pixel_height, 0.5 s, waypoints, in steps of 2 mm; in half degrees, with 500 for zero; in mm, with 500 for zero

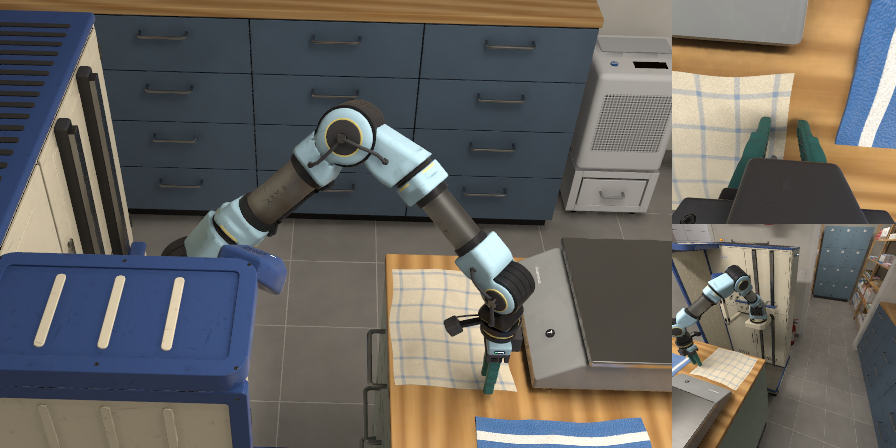R 303 1315 1013, 0 100 1, -4 1 -100, 30. Camera 2242, 1 68 73, 100 -2 0

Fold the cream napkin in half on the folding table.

R485382456499500500500
